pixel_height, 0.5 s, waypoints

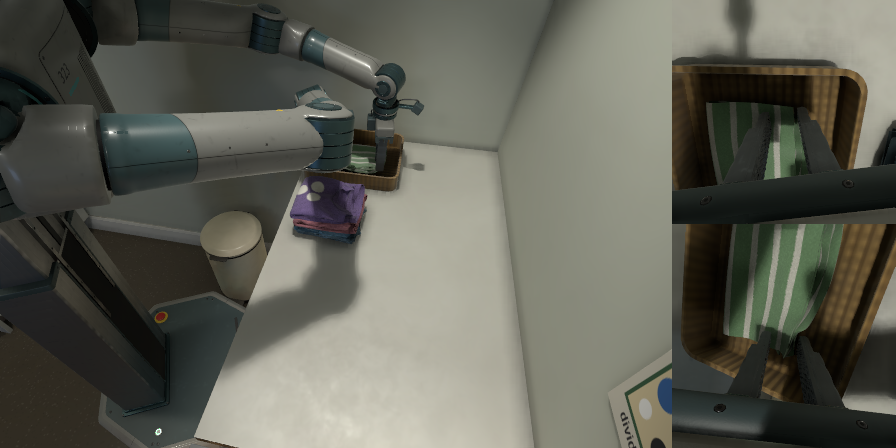R -37 730 937, 10 92 37, -11 38 -92, 33. L 123 729 912, -1 100 3, -4 3 -100, 33. Base. Camera 772, -1 74 67, 100 1 0

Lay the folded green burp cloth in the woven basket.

R324153062496501501506 L378158062494500501505 B500500500
